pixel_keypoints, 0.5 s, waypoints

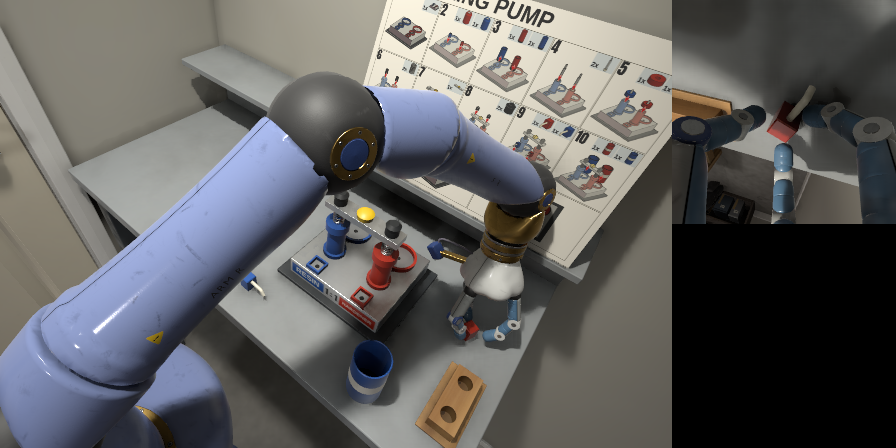R 225 169 641, -9 86 51, 86 -19 47, 36, tips 0 -26 146, 23 13 146, -22 12 147. Base. Camera 589, 8 -68 -73

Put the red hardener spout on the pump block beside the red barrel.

R655566505621661503646644507t500501500i500500500m500500500
